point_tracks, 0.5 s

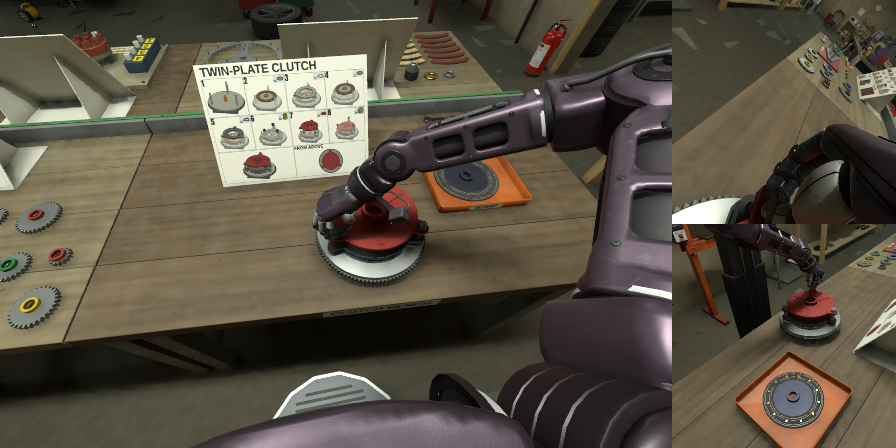R -1 17 540, 0 58 82, -100 8 -5, 9, tips 13 29 104, 20 48 105, 5 53 105, -9 35 47, -18 35 43. Base. Head -10 55. Camera 1428, 0 -57 -82
0: (333.9, 190.9, 0.442)
1: (341.7, 231.1, 0.541)
2: (327.0, 232.2, 0.539)
3: (0.013, 0.029, 0.104)
4: (0.020, 0.048, 0.105)
5: (0.005, 0.053, 0.105)
6: (-0.009, 0.035, 0.047)
7: (-0.018, 0.035, 0.043)
base: (0.000, 0.000, 0.000)
head: (-0.174, 0.960)

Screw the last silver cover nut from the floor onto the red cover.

0: (333.7, 191.2, 0.442)
1: (339.3, 233.2, 0.538)
2: (329.4, 231.4, 0.541)
3: (0.014, 0.040, 0.100)
4: (0.019, 0.044, 0.103)
5: (0.005, 0.045, 0.102)
6: (-0.009, 0.036, 0.047)
7: (-0.018, 0.034, 0.043)
